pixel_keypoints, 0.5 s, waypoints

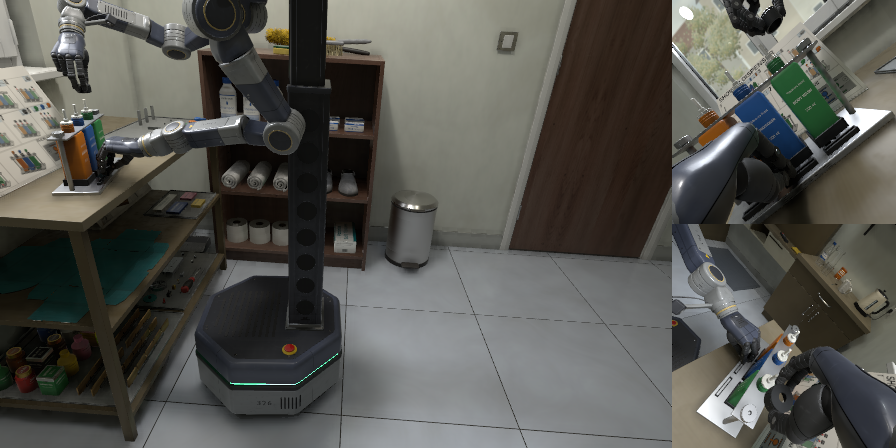R -719 -393 1166, -5 89 45, 25 45 -86, 28, tips 15 25 124, 24 69 125, 6 69 125, -10 43 56, -22 41 51. L -637 -156 1155, -62 70 35, 79 55 28, 0, tips 11 -48 121, 21 -48 125, 4 -53 127, -12 -47 121, -28 -49 110. Base. Camera 1199, 5 -89 -45

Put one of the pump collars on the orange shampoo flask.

R212197349223277349227279363t501512497i499493498m500495498r500500500l501499501 L293369501278421501271415501t504501501i500505499m500506497r500500500l500500500 B500500500
